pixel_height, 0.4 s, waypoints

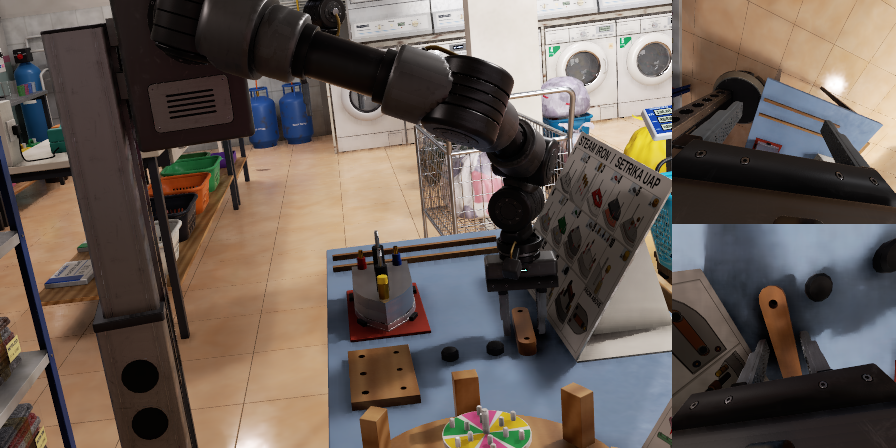R 242 563 1202, 0 100 -1, -99 0 12, 44. L -32 254 1806, 0 100 0, 99 0 17, 110. Base. Camera 582, -3 28 96, 99 12 0

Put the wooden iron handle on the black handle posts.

R523323022500500500473 L334106328500500500500 B500500500
